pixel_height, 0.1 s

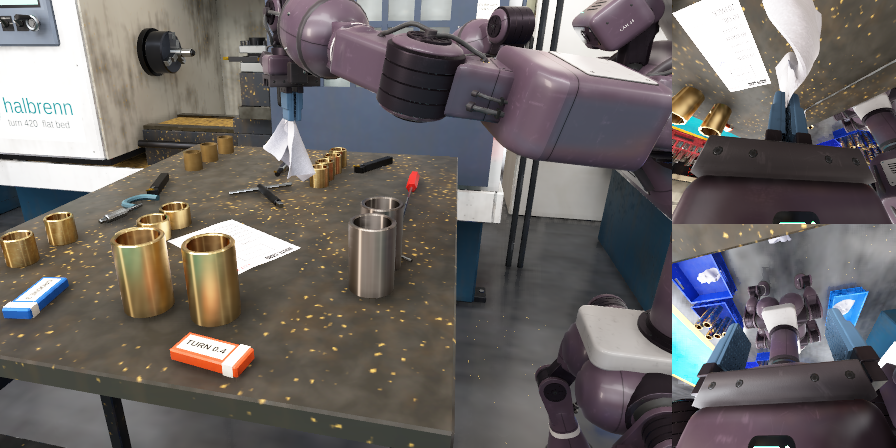R 337 174 1008, 0 100 0, 23 0 97, 94. L -83 150 919, -1 100 -4, 93 3 38, 3. Camera 373, 0 38 93, 100 1 0

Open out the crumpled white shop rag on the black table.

R499116199 L294131190487501505497
